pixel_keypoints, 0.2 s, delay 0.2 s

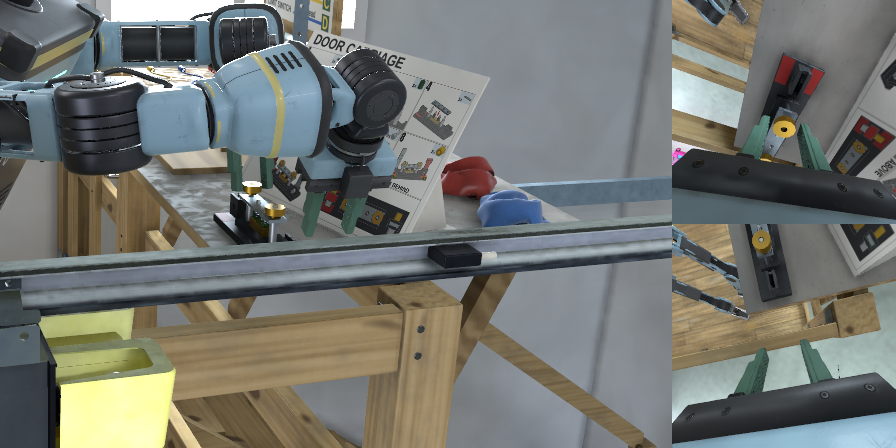R -9 0 1430, -23 76 61, 91 -6 41, 45. L -126 -63 1674, 4 99 12, 84 -10 54, 40. Base. Camera 555, 8 -95 -31

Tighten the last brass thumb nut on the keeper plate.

R514386500 L415318492431434502401441496 B500500500
